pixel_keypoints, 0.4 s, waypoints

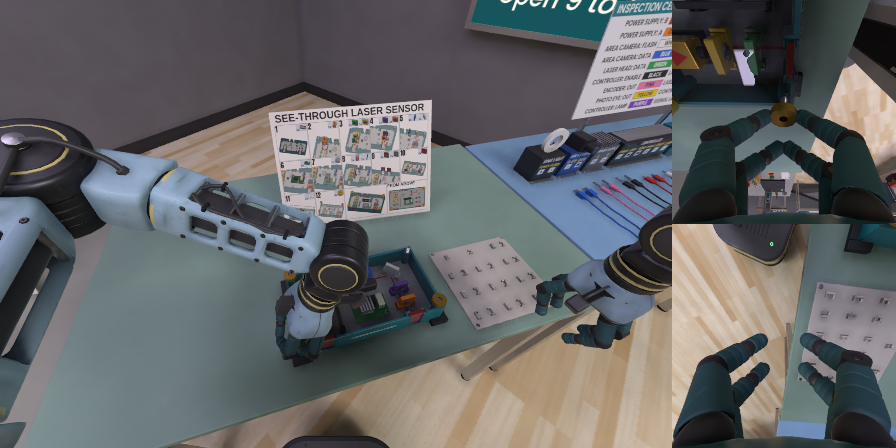R 383 159 444, 0 68 73, -38 -68 63, 33, tips 19 -24 131, 19 25 131, -19 24 131, -19 -25 131. L -77 192 453, -38 70 61, 26 71 -65, 21, tips 19 18 130, 19 -19 131, -19 -6 126, -19 5 126. Base. Head 0 47. Camera 550, 0 -68 -73

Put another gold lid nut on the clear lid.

R778578499739658495707613502t500498500i500502500m500502500r500498500 L477613508456679517454655496t500485494i500524489m500510495r500491495 B500500500 E500500
